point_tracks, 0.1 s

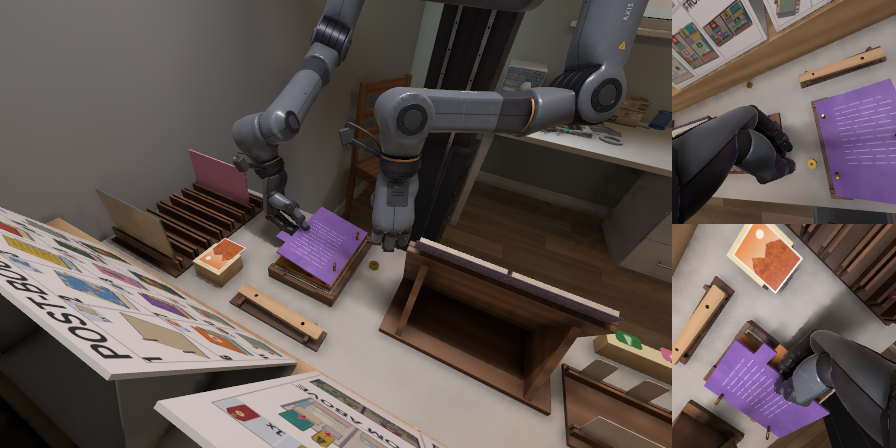R -77 9 672, 76 66 0, -48 56 68, 1, tips 16 38 123, 24 56 125, 6 55 126, -14 43 56. L 85 15 578, 2 42 91, 3 -91 42, 10, tips 17 -33 124, 25 -60 124, 6 -61 125, -14 -61 121. Base. Camera 513, 8 -77 -64
0: (260.4, 192.1, 0.673)
1: (302.7, 224.6, 0.665)
2: (299.0, 229.7, 0.679)
3: (0.016, 0.038, 0.123)
4: (0.024, 0.056, 0.125)
5: (0.006, 0.055, 0.126)
6: (-0.014, 0.043, 0.056)
10: (387.8, 200.4, 0.469)
11: (378.7, 223.6, 0.584)
12: (379.1, 238.1, 0.572)
13: (0.017, -0.033, 0.124)
14: (0.025, -0.060, 0.124)
15: (0.006, -0.061, 0.125)
16: (-0.014, -0.061, 0.121)
base: (0.000, 0.000, 0.000)

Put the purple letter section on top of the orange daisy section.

0: (260.4, 192.1, 0.673)
1: (302.9, 224.4, 0.664)
2: (298.7, 230.0, 0.680)
3: (0.016, 0.037, 0.122)
4: (0.024, 0.057, 0.124)
5: (0.006, 0.056, 0.125)
6: (-0.013, 0.043, 0.057)
10: (387.9, 200.4, 0.469)
11: (378.8, 223.5, 0.584)
12: (379.2, 238.1, 0.572)
13: (0.016, -0.033, 0.124)
14: (0.024, -0.060, 0.124)
15: (0.006, -0.060, 0.124)
16: (-0.013, -0.061, 0.121)
